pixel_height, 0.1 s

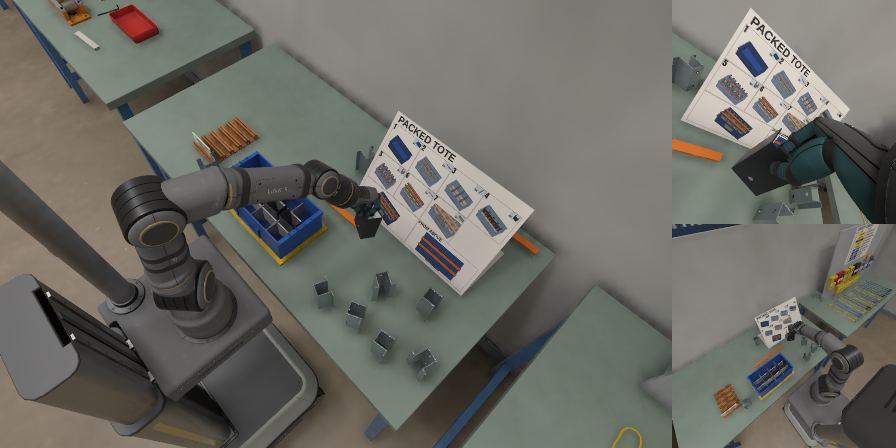R 70 818 539, 2 100 1, 95 -2 32, 0, tips 13 33 104, 18 44 104, 3 43 105. Base. Camera 1031, 0 85 52, 100 0 0

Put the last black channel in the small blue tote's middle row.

R346204213500495499500t500513495i499492496m501495497 B500500500
